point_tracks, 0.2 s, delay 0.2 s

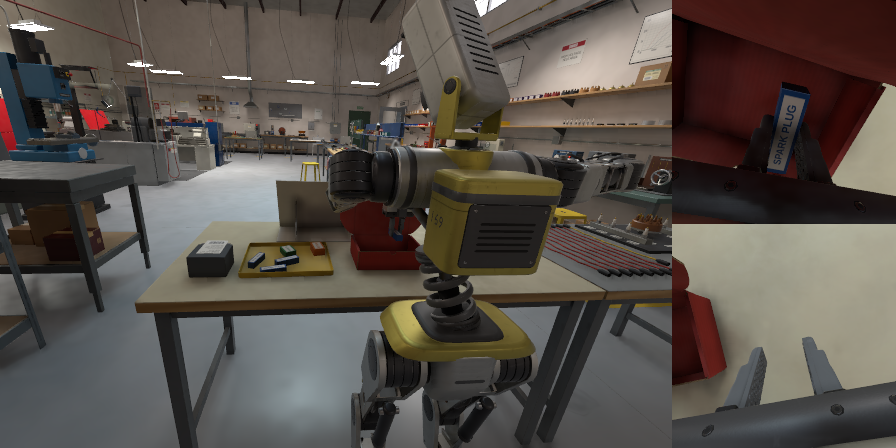R 496 -28 1030, -7 78 63, 100 1 10, 39. L 233 36 1094, -5 95 31, 98 -1 18, 23. Base. Camera 485, 5 -95 -32
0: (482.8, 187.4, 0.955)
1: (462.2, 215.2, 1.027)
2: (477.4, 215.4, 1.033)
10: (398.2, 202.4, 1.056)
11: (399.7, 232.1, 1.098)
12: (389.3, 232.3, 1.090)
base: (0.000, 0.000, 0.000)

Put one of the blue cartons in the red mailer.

0: (482.9, 187.4, 0.955)
1: (462.2, 215.2, 1.027)
2: (477.4, 215.4, 1.033)
10: (405.5, 219.6, 1.093)
11: (405.7, 247.8, 1.133)
12: (397.8, 247.8, 1.129)
